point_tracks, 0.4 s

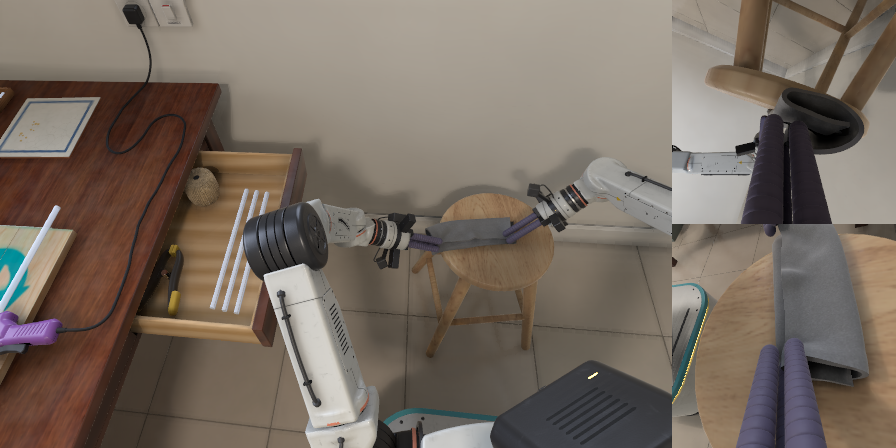R 442 33 1130, -70 55 45, -51 -83 23, 9. L 253 51 1136, 92 18 34, -26 -39 89, 9. Camera 1460, -8 -56 -83
0: (552.8, 209.4, 1.076)
1: (512.6, 240.9, 1.127)
2: (505.9, 231.4, 1.134)
10: (393.2, 235.0, 1.094)
11: (431.9, 240.5, 1.148)
12: (437.0, 245.3, 1.123)

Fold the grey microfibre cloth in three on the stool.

0: (552.9, 208.9, 1.074)
1: (514.4, 243.0, 1.124)
2: (504.1, 228.6, 1.134)
10: (393.0, 235.2, 1.094)
11: (430.4, 239.5, 1.155)
12: (438.2, 246.8, 1.117)
